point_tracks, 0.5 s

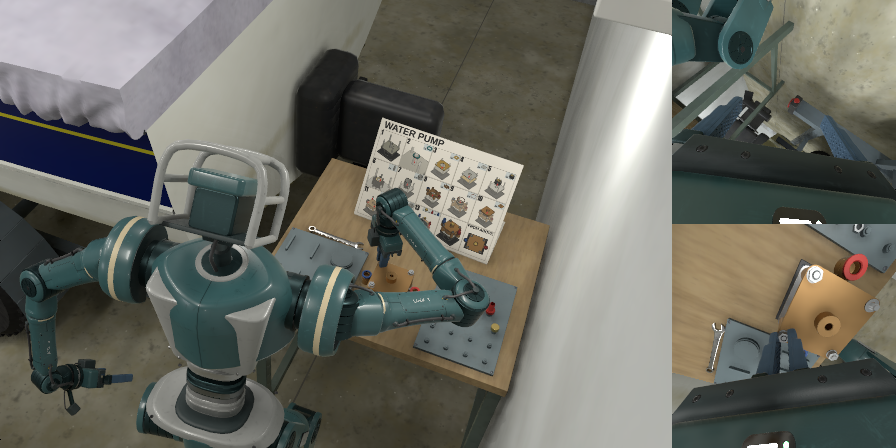R 120 93 1795, -6 69 72, 27 71 -65, 12. L -622 423 1933, 57 13 81, -82 -1 58, 110. Base. Camera 2283, 6 -69 -72
0: (386.6, 227.4, 1.708)
1: (379.3, 254.3, 1.806)
2: (383.1, 263.4, 1.785)
10: (76.0, 375.8, 1.836)
11: (99.1, 370.6, 1.971)
12: (128.4, 377.1, 1.896)
base: (0.000, 0.000, 0.000)

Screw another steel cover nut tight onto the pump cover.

0: (387.1, 227.6, 1.710)
1: (386.8, 254.5, 1.808)
2: (376.6, 263.5, 1.785)
10: (76.1, 375.8, 1.836)
11: (99.2, 370.6, 1.971)
12: (128.4, 377.0, 1.896)
